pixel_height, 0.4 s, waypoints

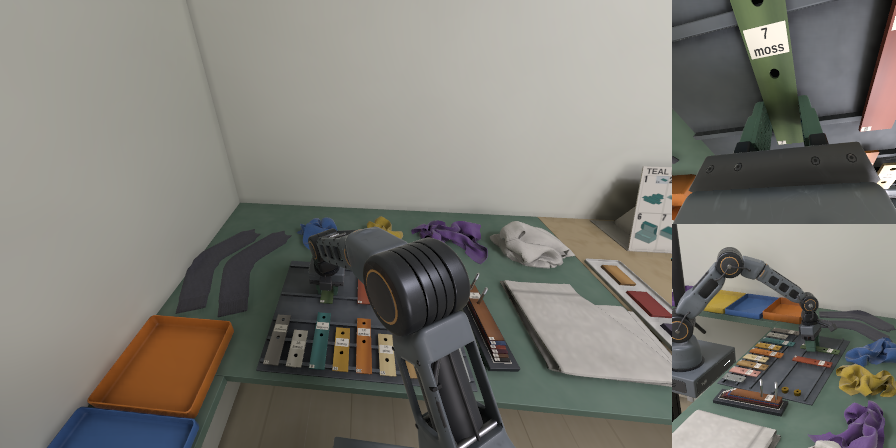R -24 601 494, 1 99 12, 100 0 -9, 35. Base. Camera 628, 0 60 80, 100 0 0

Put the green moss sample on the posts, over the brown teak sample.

R327284035500500500494 B500500500
